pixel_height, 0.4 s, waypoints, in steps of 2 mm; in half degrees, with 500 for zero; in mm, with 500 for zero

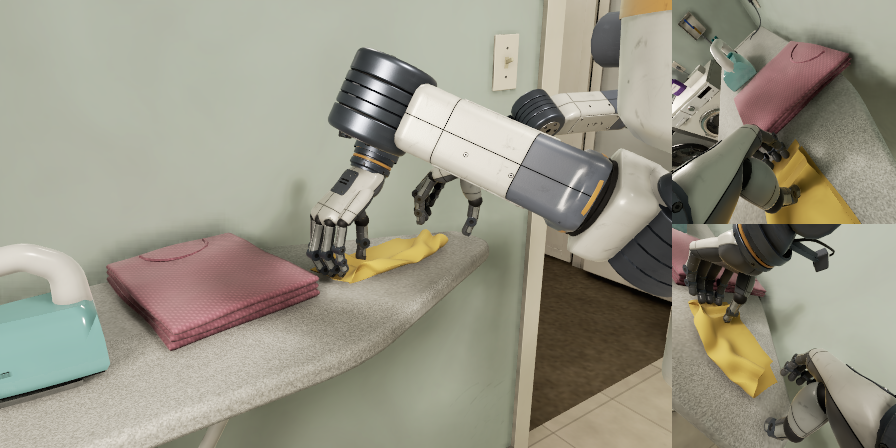R 169 284 828, -13 99 8, -87 -16 47, 62, tips 15 8 124, 21 85 126, 4 85 125, -13 86 122, -27 88 110. L -2 298 719, 10 99 7, 86 -12 50, 41, tips 15 -19 125, 21 -73 125, 4 -76 125, -13 -69 122, -28 -71 109. Camera 1196, -2 32 95, 100 5 0

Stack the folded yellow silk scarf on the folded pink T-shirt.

R437223454501496501499t500500500i500500500m500500500r500500500l500500500 L344258449500500499526t500510500i500482500m500487501r500483500l500485500
